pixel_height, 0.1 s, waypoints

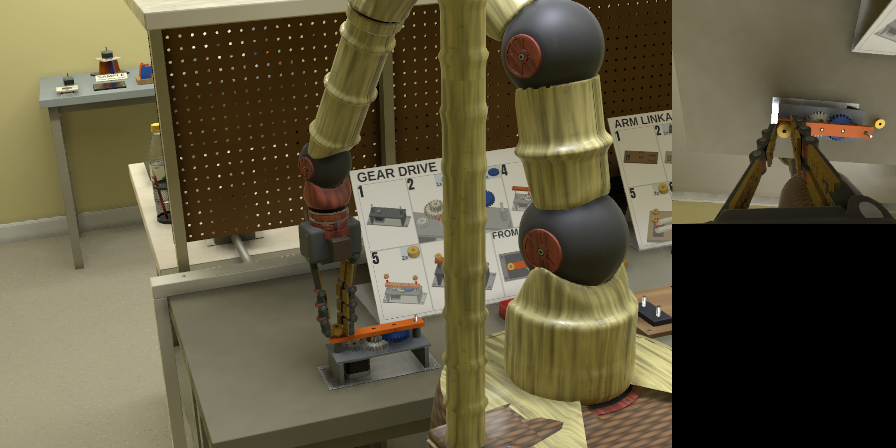R -36 681 1348, 1 100 -1, 91 0 41, 21. Base. Camera 783, -2 35 94, 100 5 0

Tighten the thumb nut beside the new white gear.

R335321101500555500492 B500501500
